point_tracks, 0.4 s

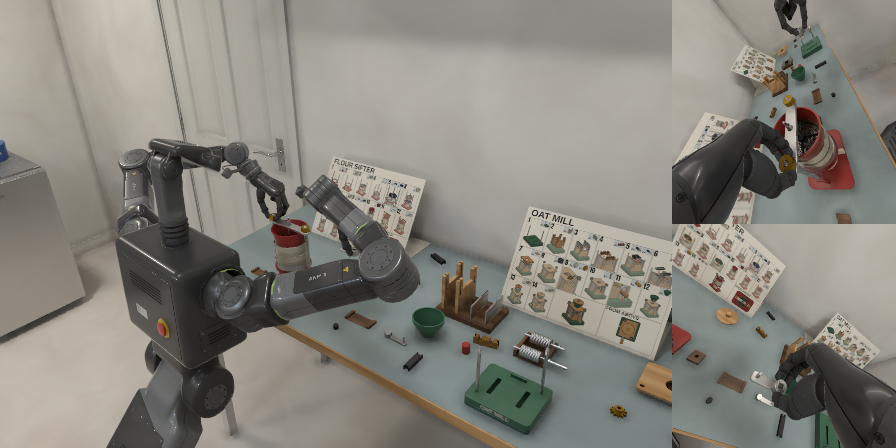R 48 64 1422, 6 89 45, 73 -35 59, 15, tips 15 32 124, 24 62 125, 5 61 125, -10 43 56, -22 42 51. L -196 -28 1723, 8 89 44, -94 -8 33, 18, tips 15 -29 124, 24 -62 125, 5 -62 125, -10 -43 56, -22 -42 51. Base. Camera 991, -6 -89 -46
0: (351.1, 206.0, 1.367)
1: (348.7, 250.4, 1.411)
2: (358.1, 245.4, 1.432)
3: (0.015, 0.032, 0.124)
4: (0.024, 0.062, 0.125)
5: (0.005, 0.061, 0.125)
6: (-0.010, 0.043, 0.056)
7: (-0.022, 0.042, 0.051)
10: (267.4, 178.4, 1.669)
11: (267.1, 213.5, 1.729)
12: (278.1, 214.4, 1.716)
13: (0.015, -0.029, 0.124)
14: (0.024, -0.062, 0.125)
15: (0.005, -0.062, 0.125)
16: (-0.010, -0.043, 0.056)
17: (-0.022, -0.042, 0.051)
base: (0.000, 0.000, 0.000)

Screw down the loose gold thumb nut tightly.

0: (351.0, 206.1, 1.366)
1: (350.6, 249.5, 1.415)
2: (356.1, 246.5, 1.427)
3: (0.016, 0.043, 0.121)
4: (0.023, 0.055, 0.122)
5: (0.006, 0.057, 0.123)
6: (-0.010, 0.043, 0.055)
10: (267.5, 178.8, 1.667)
11: (269.4, 214.0, 1.724)
12: (275.3, 215.0, 1.714)
13: (0.008, -0.049, 0.117)
14: (0.022, -0.053, 0.122)
15: (0.006, -0.055, 0.122)
16: (-0.011, -0.043, 0.056)
17: (-0.021, -0.041, 0.051)
